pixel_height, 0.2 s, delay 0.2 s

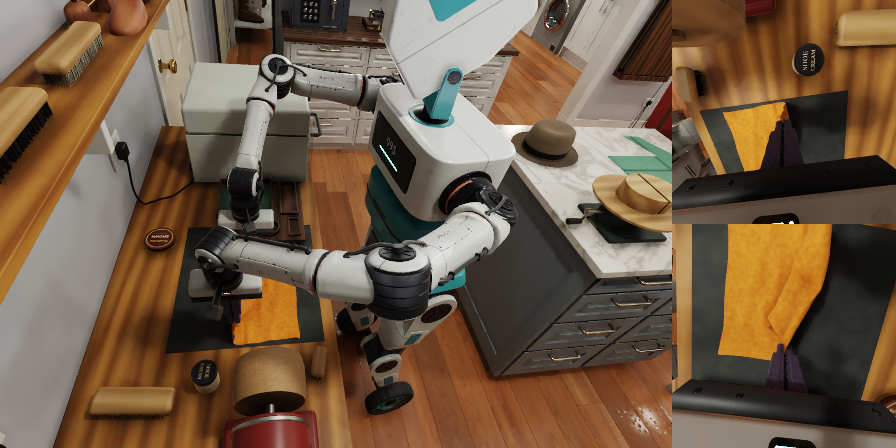R -145 803 628, 1 100 -8, -99 0 -14, 3. L -143 742 429, -1 100 10, -99 1 -15, 2. Base. Camera 830, 8 71 70, 99 -11 0

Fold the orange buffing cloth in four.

R248261027500500500497 L212327042500500501502 B500500500
